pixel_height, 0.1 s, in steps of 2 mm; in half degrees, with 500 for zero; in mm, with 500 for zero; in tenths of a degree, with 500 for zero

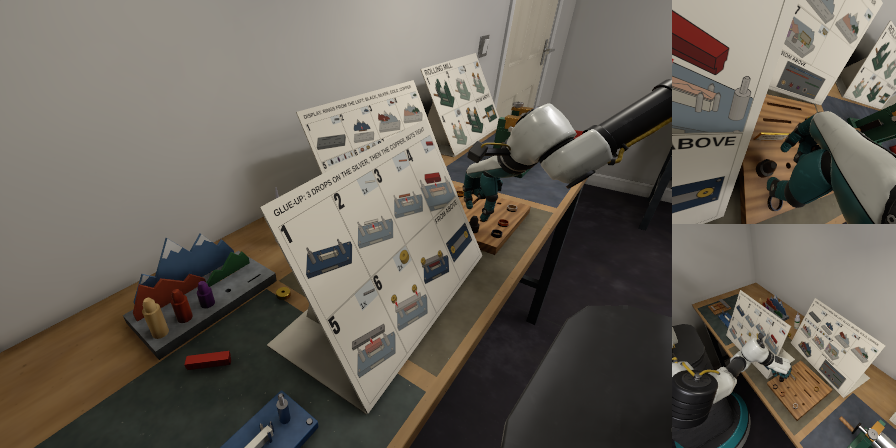R 284 392 684, 0 100 0, -26 0 97, 23, tips 15 20 124, 15 73 125, 6 44 74, -10 40 66, -21 39 60. Base. Camera 1345, -2 52 85, 100 4 0

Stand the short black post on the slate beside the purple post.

R475211473500500500501t500499500i500500500m500500500r500500500l501500499 B500500500
